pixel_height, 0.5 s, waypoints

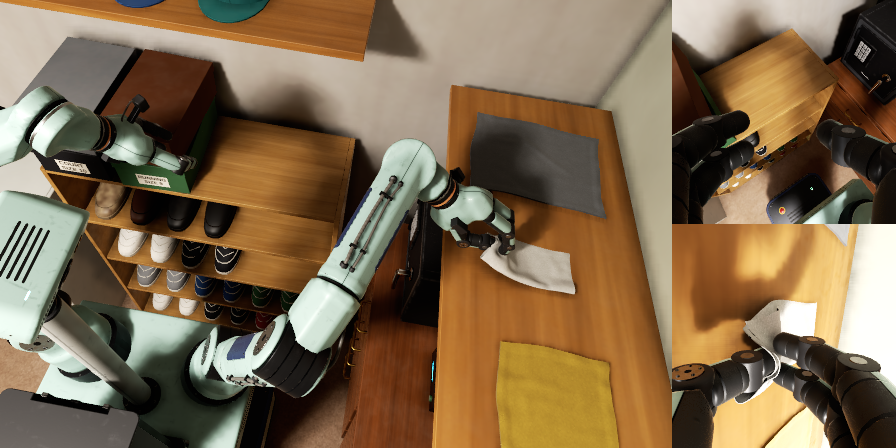R 376 778 477, 77 63 -12, 62 -78 -11, 0, tips 0 -16 175, 15 -1 176, -15 -1 177. L -276 756 649, 41 77 50, 77 0 -63, 59, tips 0 42 177, 15 -41 178, -15 -40 178. Camera 1398, 6 84 54, 100 -7 0

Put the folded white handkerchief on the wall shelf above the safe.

R478244592501500508500t500516492i500488493m500488494 L173150643500500500501t500500500i500500500m500500500
